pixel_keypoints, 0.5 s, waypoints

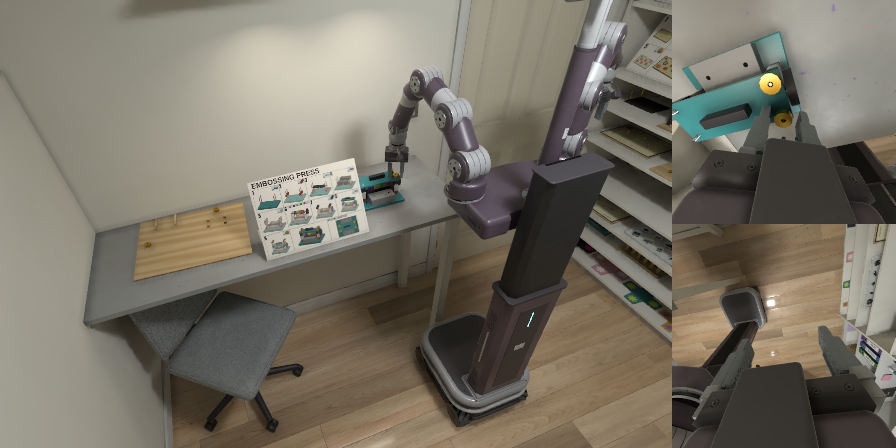R 982 -410 1587, 6 76 65, 94 -26 22, 94. L 255 -214 1739, 5 76 65, 99 6 -15, 38. Base. Camera 1094, -5 -76 -65

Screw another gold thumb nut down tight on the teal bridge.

R760297500 L560387500564421508552427492 B500500500
